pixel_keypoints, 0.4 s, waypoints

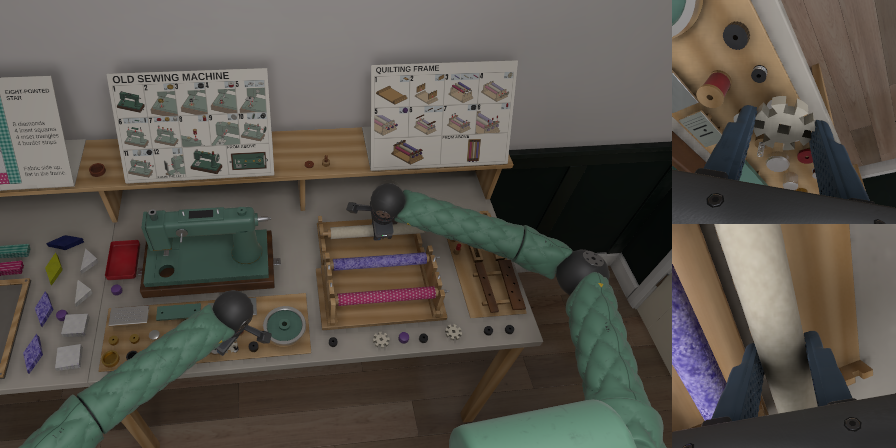R 118 18 1579, -7 37 93, -9 -93 36, 33. L -270 296 1366, -22 51 83, -52 66 -54, 44. Base. Camera 1391, 4 -62 -78

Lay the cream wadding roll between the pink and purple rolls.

R551512447545545451544535445 L395649500385688502399662498 B500500499
